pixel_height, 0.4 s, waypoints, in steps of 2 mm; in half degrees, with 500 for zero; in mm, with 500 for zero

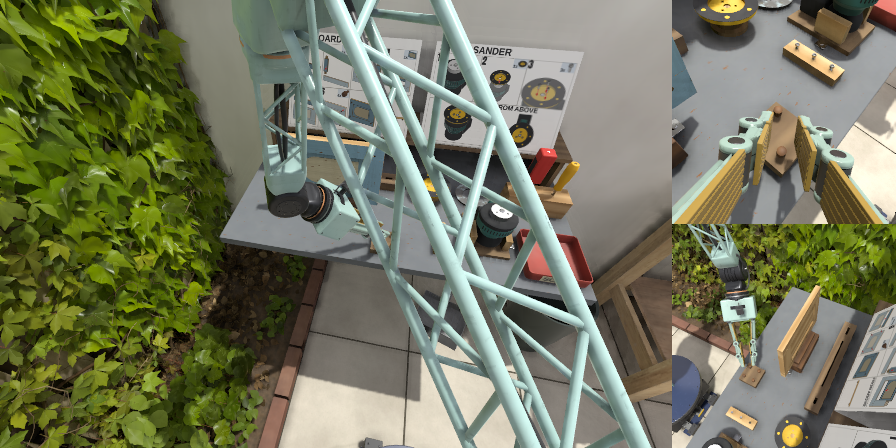R 119 689 579, 66 70 28, 38 0 -92, 27. Camera 1581, 0 75 66, 100 0 0

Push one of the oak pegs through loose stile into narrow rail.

R376237429500500501500
